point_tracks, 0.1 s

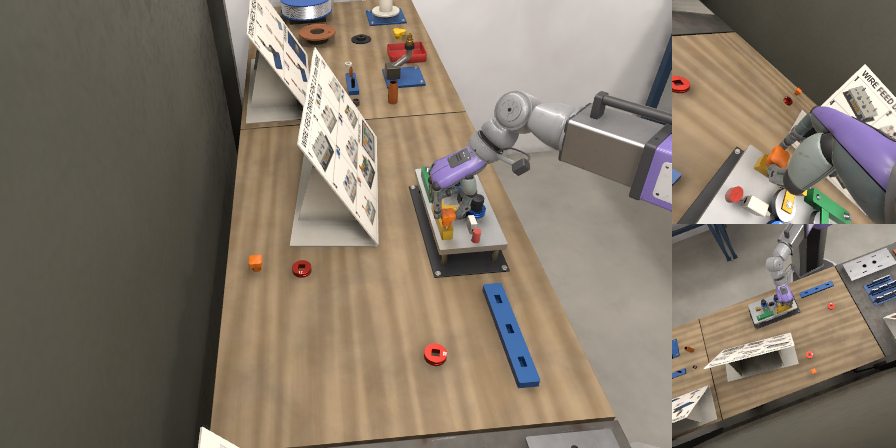R 216 -23 1072, 5 75 66, -100 8 -3, 9, tips 16 25 122, 15 66 123, 7 33 70, -8 29 64, -17 31 56. Base. Camera 834, -5 -74 -67
0: (451.9, 160.3, 0.993)
1: (453.6, 210.7, 1.073)
2: (438.6, 211.9, 1.072)
3: (0.016, 0.025, 0.122)
4: (0.015, 0.066, 0.123)
5: (0.007, 0.033, 0.070)
6: (-0.008, 0.029, 0.064)
7: (-0.017, 0.031, 0.056)
base: (0.000, 0.000, 0.000)

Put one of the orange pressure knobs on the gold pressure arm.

0: (452.0, 161.2, 0.994)
1: (451.3, 211.7, 1.074)
2: (441.1, 212.5, 1.073)
3: (0.017, 0.037, 0.120)
4: (0.017, 0.055, 0.121)
6: (-0.009, 0.029, 0.062)
7: (-0.016, 0.031, 0.058)
